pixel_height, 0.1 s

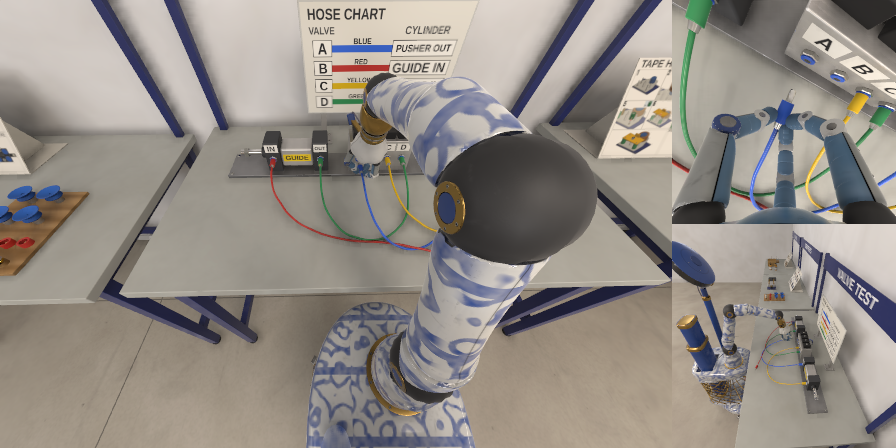R 79 422 521, -3 94 33, 100 4 0, 8, tips 0 -17 146, 5 8 144, -6 6 143. Base. Head 0 53. Camera 505, 0 79 61, 100 0 0

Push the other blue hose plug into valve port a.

R362168070501506500492t500517491i488488490m512490491 B500500500
